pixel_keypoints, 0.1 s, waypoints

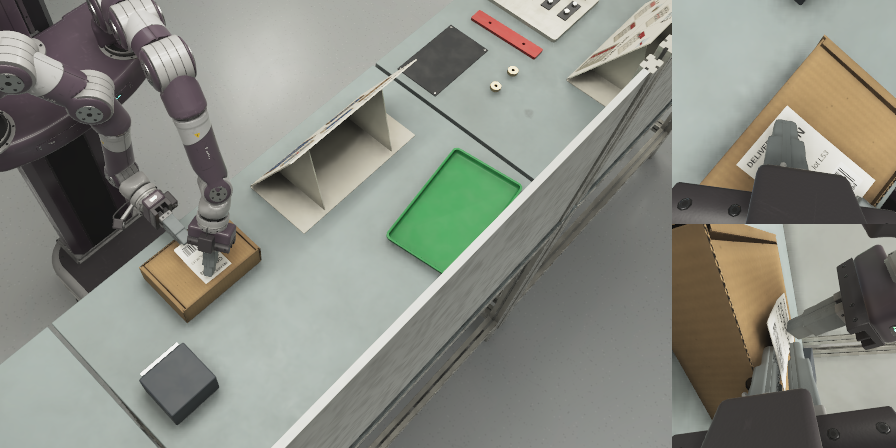R -346 36 1683, 69 71 -13, 18 -35 -92, 13. L -284 101 1647, -15 81 56, -97 -23 9, 0. Base. Camera 1578, 4 -49 -87

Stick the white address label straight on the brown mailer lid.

R312464501347522503346514499 L376502501369564501380568501 B499499500
